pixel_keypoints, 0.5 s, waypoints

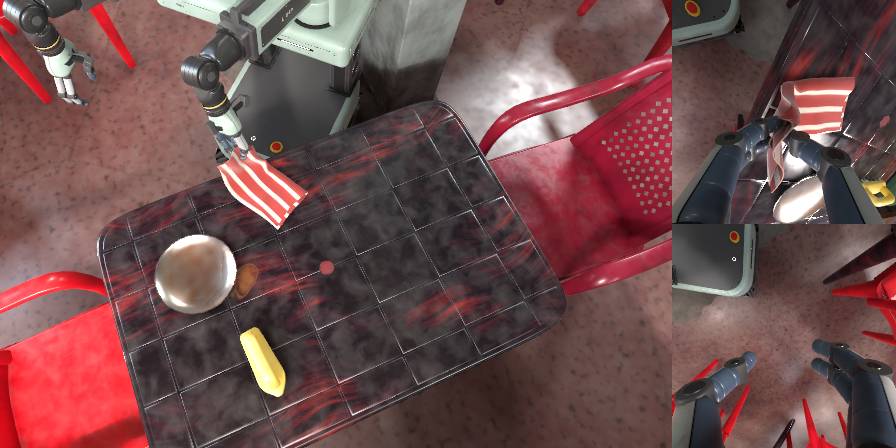R -635 -347 1194, 0 34 94, -18 92 -34, 60, tips 0 -39 146, 12 38 147, -12 38 147. L -237 -176 1182, 19 57 80, 72 47 -51, 1, tips 0 4 146, 12 -9 149, -12 -20 146. Camera 1860, 0 -34 -94

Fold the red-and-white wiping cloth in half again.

R225247500256274501244317499t500500500i500500500m500500500 L412360477417404494414399487t500493497i500509497m500500500
